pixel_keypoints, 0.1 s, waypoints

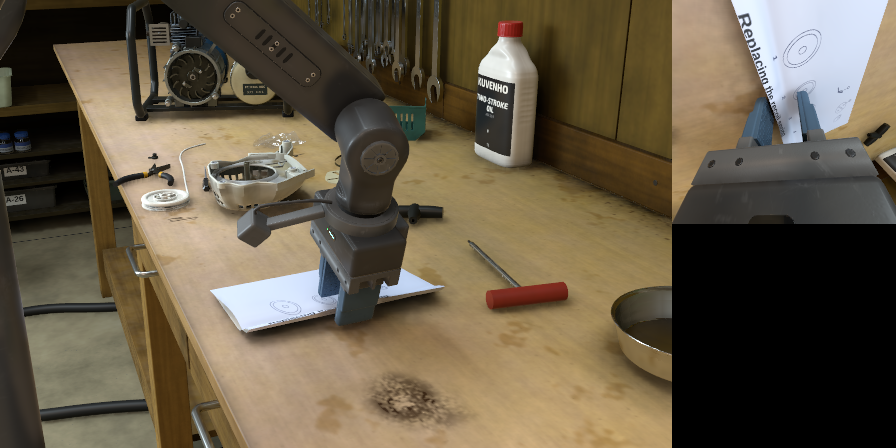R 10 73 819, -12 79 60, -40 -59 70, 33. Camera 379, -1 -94 -35

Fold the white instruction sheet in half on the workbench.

R530420474533616459495526495
